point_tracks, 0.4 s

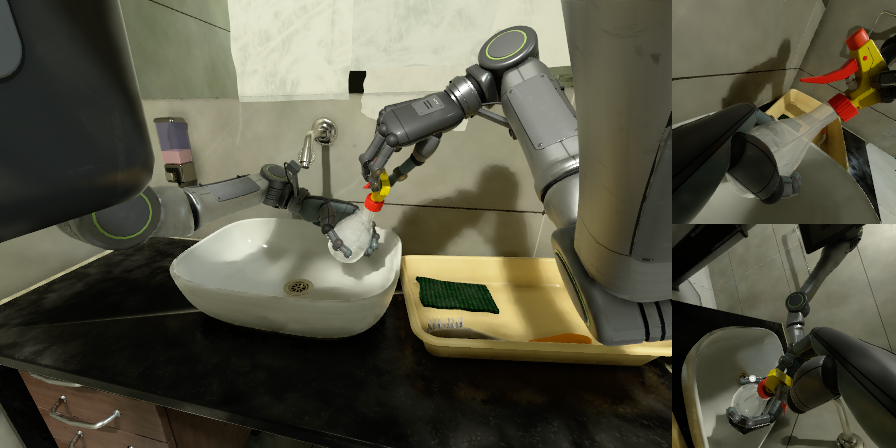R 87 -77 537, -29 63 72, -92 0 -38, 11, tips 16 44 147, 28 75 148, 8 71 149, -12 52 66, -27 50 60. L 50 51 640, 43 78 -44, -84 17 -51, 49, tips 20 -22 146, 24 -91 148, 5 -87 148, -15 -91 144, -34 -100 129. Camera 415, -2 -93 -36
0: (416.3, 121.1, 0.451)
1: (391.1, 180.3, 0.543)
2: (375.9, 179.4, 0.531)
3: (0.016, 0.044, 0.147)
4: (0.028, 0.075, 0.148)
5: (0.008, 0.071, 0.149)
6: (-0.012, 0.052, 0.066)
7: (-0.027, 0.050, 0.060)
10: (334.0, 204.1, 0.693)
11: (344.9, 250.4, 0.622)
12: (371.0, 243.4, 0.658)
13: (0.020, -0.022, 0.146)
14: (0.024, -0.091, 0.148)
15: (0.005, -0.087, 0.148)
16: (-0.015, -0.091, 0.144)
17: (-0.034, -0.100, 0.129)

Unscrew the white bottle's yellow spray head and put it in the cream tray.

0: (416.5, 120.9, 0.451)
1: (388.6, 180.1, 0.540)
2: (378.9, 179.5, 0.533)
3: (0.018, 0.070, 0.136)
4: (0.026, 0.063, 0.144)
5: (0.007, 0.054, 0.141)
6: (-0.012, 0.051, 0.066)
7: (-0.026, 0.050, 0.060)
10: (334.1, 203.7, 0.692)
11: (348.0, 249.4, 0.626)
12: (368.4, 243.9, 0.653)
13: (0.022, -0.063, 0.135)
14: (0.024, -0.067, 0.144)
15: (0.005, -0.079, 0.146)
16: (-0.015, -0.086, 0.144)
17: (-0.032, -0.095, 0.130)
